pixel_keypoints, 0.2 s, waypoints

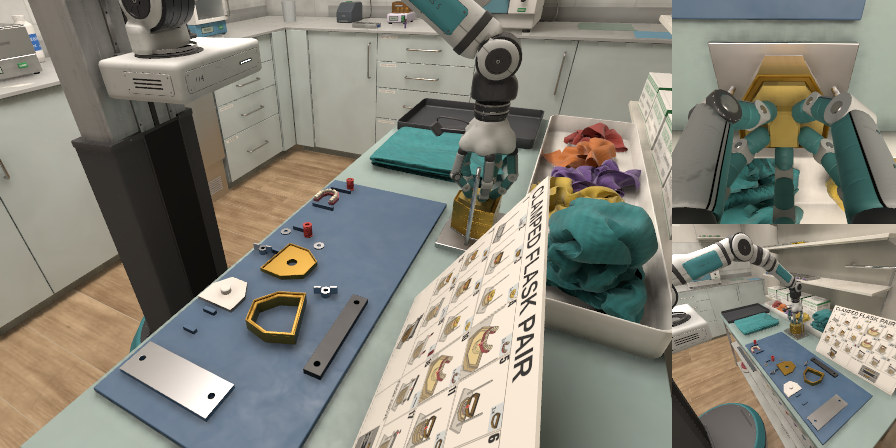R 291 -68 805, 7 84 53, 99 -13 8, 29, tips 0 -23 146, 22 -6 146, 12 16 146, -14 19 146, -19 -6 146. Base. Camera 496, -4 -84 -54

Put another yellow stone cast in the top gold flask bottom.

R654365498635451502651449501t500512494i481502490m486490491r513483488l513509492
